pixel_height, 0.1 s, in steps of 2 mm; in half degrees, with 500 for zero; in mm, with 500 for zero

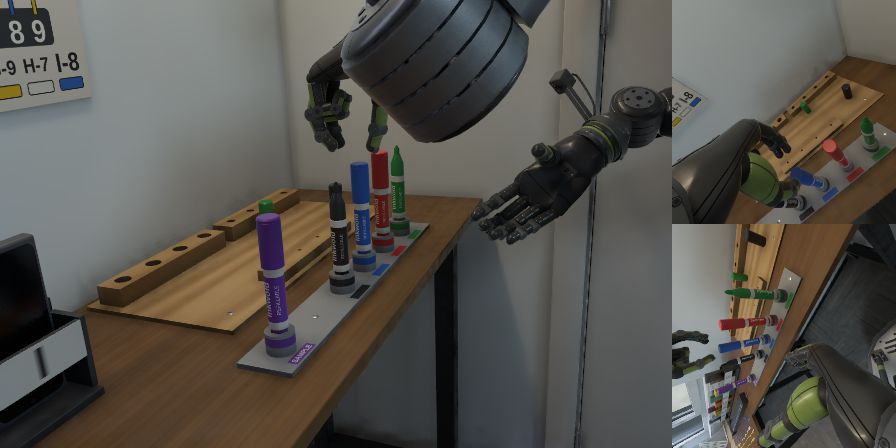R 199 202 743, -67 -8 -74, -49 79 37, 96, tips 15 -12 123, 21 106 124, 4 106 125, -13 107 122, -28 104 102. L 12 134 749, 0 100 2, 84 1 -54, 36, tips 15 -21 125, 23 -72 125, 7 -72 125, -10 -40 66, -21 -39 60. Camera 1045, -2 30 95, 100 6 0

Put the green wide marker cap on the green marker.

R508185421t500500500 L341136456500500500501t500500500i500500500m500500500r500499500l500500500
